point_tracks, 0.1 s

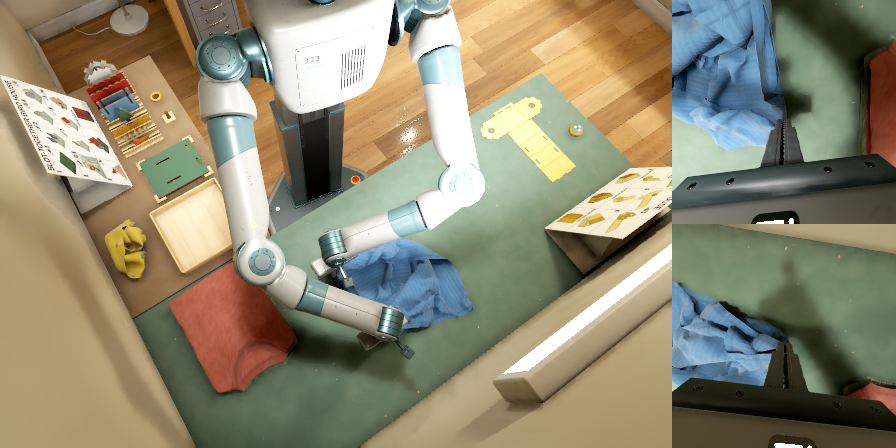R 119 323 1312, -1 35 94, -84 51 -19, 3. L -5 145 1376, -1 34 94, -84 51 -19, 3. Base. Camera 1452, 1 -35 -94
0: (380.3, 329.4, 1.199)
1: (379.5, 332.4, 1.314)
2: (372.9, 336.8, 1.310)
10: (333.5, 260.3, 1.264)
11: (330.2, 272.7, 1.374)
12: (336.5, 268.7, 1.379)
base: (0.000, 0.000, 0.000)

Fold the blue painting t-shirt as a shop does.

0: (369.0, 337.6, 1.225)
1: (368.9, 340.2, 1.340)
2: (362.9, 344.3, 1.335)
10: (323.9, 268.9, 1.290)
11: (321.5, 280.7, 1.400)
12: (327.4, 276.9, 1.404)
base: (0.000, 0.000, 0.001)
